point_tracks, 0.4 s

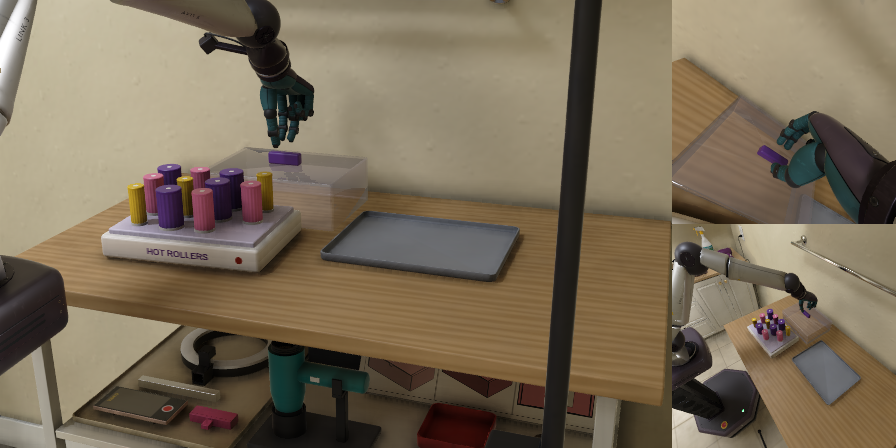R -96 -153 1482, 1 94 34, 35 -32 88, 28, tips 15 25 125, 23 68 125, 6 69 125, -10 40 66, -22 39 60. Base. Camera 488, -2 -94 -34
0: (278.0, 66.4, 1.442)
1: (274.6, 138.5, 1.461)
2: (285.8, 132.2, 1.503)
3: (0.015, 0.025, 0.125)
4: (0.023, 0.068, 0.125)
5: (0.006, 0.069, 0.125)
6: (-0.010, 0.040, 0.066)
7: (-0.022, 0.039, 0.060)
base: (0.000, 0.000, 0.000)

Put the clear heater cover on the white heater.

0: (281.2, 71.9, 1.447)
1: (278.1, 143.6, 1.467)
2: (289.5, 137.0, 1.509)
5: (0.006, 0.069, 0.126)
7: (-0.021, 0.039, 0.060)
